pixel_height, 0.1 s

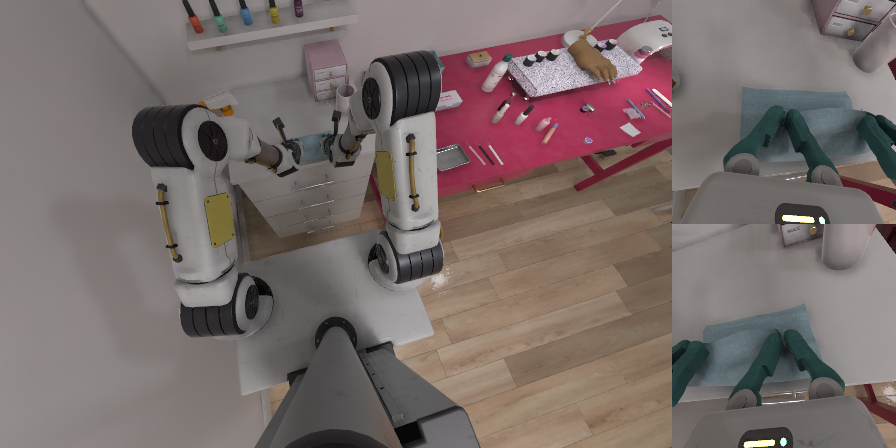R -30 618 557, -25 55 80, 95 0 30, 2. L -144 617 537, -2 55 84, 100 0 2, 2. Camera 675, 0 93 36, 100 0 0

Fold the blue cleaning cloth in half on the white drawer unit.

R327136052493500498498 L292141053493497500498
